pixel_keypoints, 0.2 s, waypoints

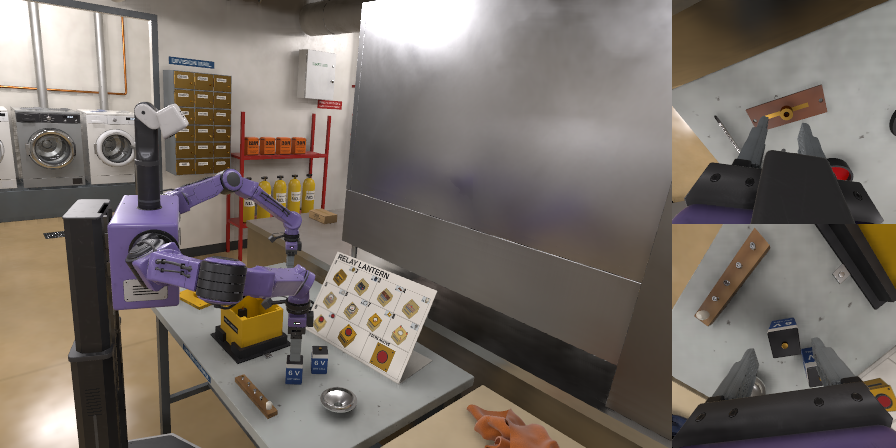R -117 358 1262, -8 96 28, -7 -28 96, 75. L -206 188 1963, -8 96 28, 16 29 -94, 44. Base. Camera 809, 8 -96 -28

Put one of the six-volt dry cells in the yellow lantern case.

R461645509 L455523500454565500453557500 B500500500
